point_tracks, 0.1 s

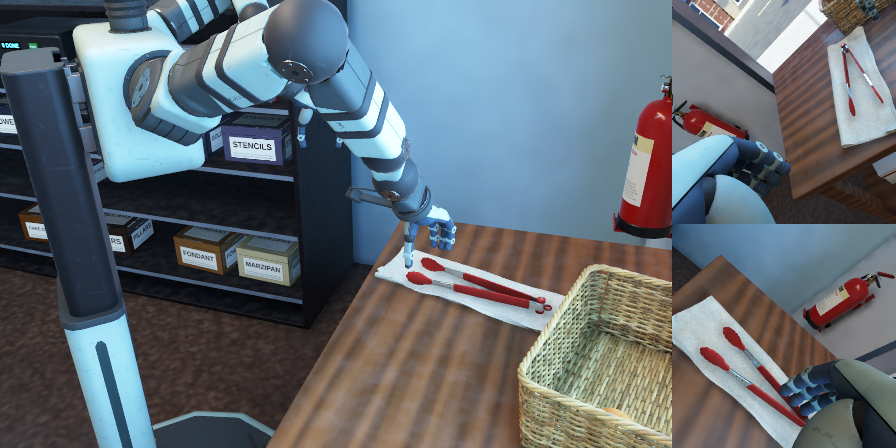R 150 48 1033, 4 89 46, 67 -37 65, 71, tips 12 -3 104, 17 81 105, 3 81 105, -11 82 102. L -32 -172 1268, 3 89 46, -100 3 2, 61, tips 12 -2 104, 18 -76 105, 3 -76 105, -10 -76 102. Camera 673, -4 -89 -46
0: (424.3, 187.0, 0.978)
1: (406.6, 261.6, 1.004)
2: (437.0, 240.6, 1.063)
3: (0.012, -0.003, 0.104)
4: (0.017, 0.081, 0.105)
5: (0.003, 0.081, 0.105)
6: (-0.011, 0.082, 0.102)
10: (317.2, 84.8, 1.213)
11: (300.7, 141.9, 1.269)
12: (339.2, 140.7, 1.267)
13: (0.012, -0.002, 0.104)
14: (0.018, -0.076, 0.105)
15: (0.003, -0.076, 0.105)
16: (-0.010, -0.076, 0.102)

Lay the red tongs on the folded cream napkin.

0: (406.7, 186.7, 0.944)
1: (387.5, 263.5, 0.971)
2: (422.1, 242.8, 1.027)
4: (0.017, 0.080, 0.105)
5: (0.003, 0.082, 0.105)
6: (-0.010, 0.082, 0.102)
10: (317.1, 84.6, 1.213)
11: (300.6, 141.8, 1.269)
12: (339.2, 140.5, 1.267)
15: (0.003, -0.077, 0.105)
